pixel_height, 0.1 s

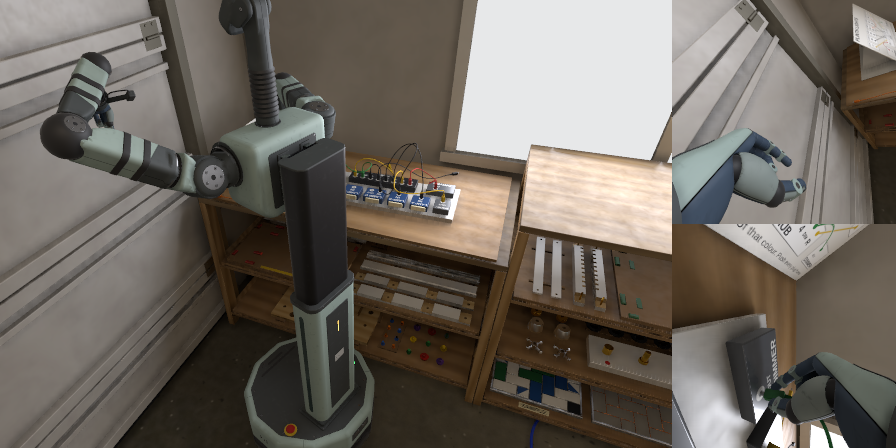R -46 913 1696, 57 80 -17, 25 2 97, 0, tips 10 32 104, 18 49 106, 6 38 53, -8 36 46. L -642 494 1148, 0 100 0, 49 0 -87, 11, tips 13 -23 105, 13 -56 105, 5 -36 62, -8 -34 55. Base. Camera 996, -2 58 81, 100 3 0

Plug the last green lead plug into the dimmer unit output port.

R330166082499500500500t503510497i497489496r500500500 L111133502500500500499t500501499i500500500m500500500r500500499 B500500500
